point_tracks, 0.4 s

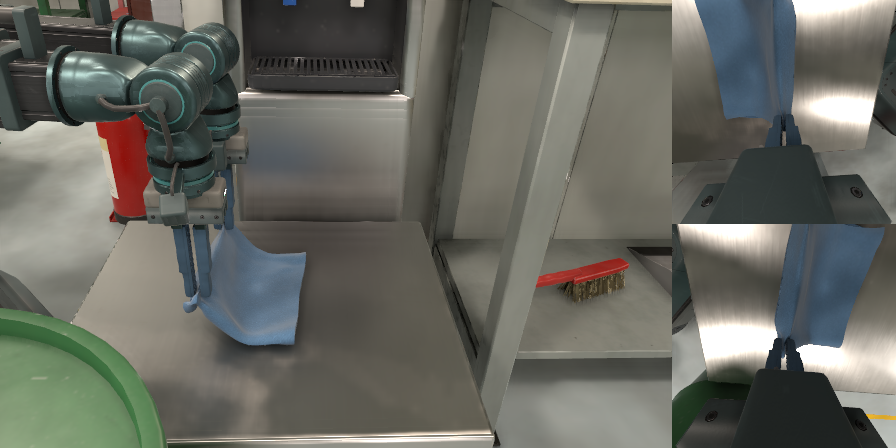R -167 74 638, -3 85 52, 100 1 5, 6. L -164 -6 771, -3 85 52, -100 0 -5, 4. Camera 909, 3 -85 -52
0: (186.1, 197.3, 0.576)
1: (186.2, 284.6, 0.637)
2: (208.3, 284.6, 0.639)
10: (215.5, 142.3, 0.708)
11: (214.3, 218.9, 0.770)
12: (231.2, 219.0, 0.771)

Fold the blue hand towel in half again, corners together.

0: (198.4, 197.1, 0.576)
1: (198.3, 284.3, 0.638)
2: (218.5, 284.3, 0.639)
10: (225.1, 142.2, 0.708)
11: (222.8, 218.8, 0.770)
12: (240.2, 218.9, 0.771)
